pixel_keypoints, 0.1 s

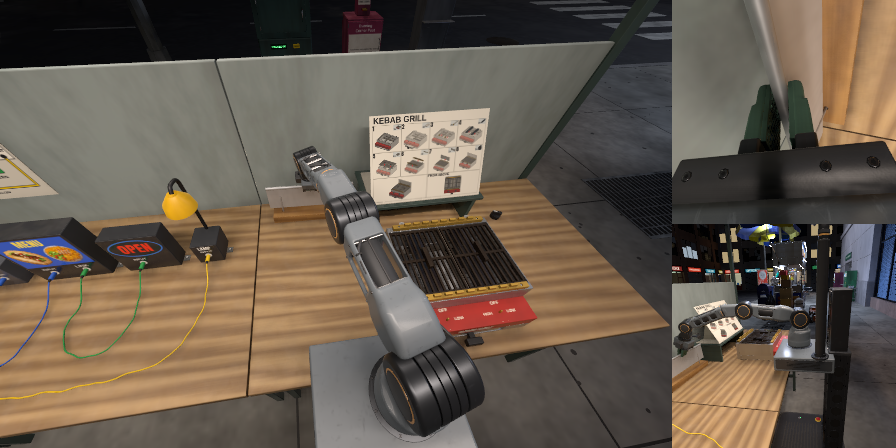R -100 -149 964, -4 28 96, 9 96 -27, 12. Base. Head -8 50. Camera 802, 0 -64 -77

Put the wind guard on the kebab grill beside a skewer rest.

R471417494473436493474443496 B500500500
